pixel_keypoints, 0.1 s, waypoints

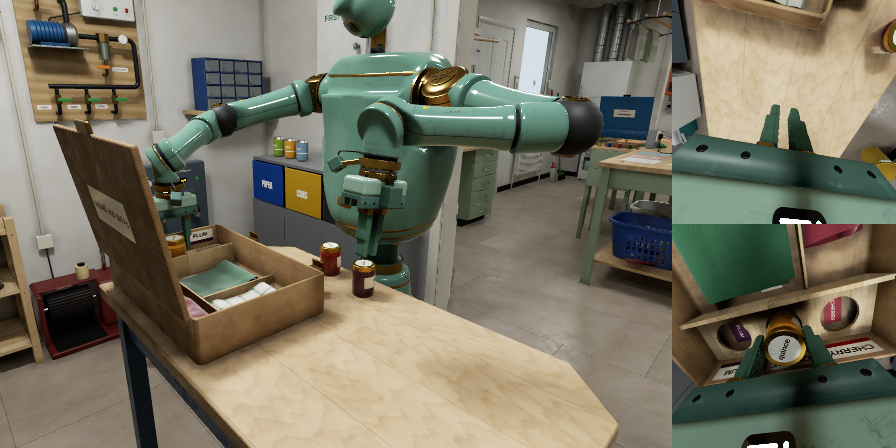R -392 50 1045, -1 96 30, -73 19 -66, 51. L 52 42 731, -14 97 18, 72 -3 69, 13. Base. Camera 438, 1 -95 -30

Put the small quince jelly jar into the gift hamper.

R334463502352530500327539505 L540431499536534501523536501 B500500500
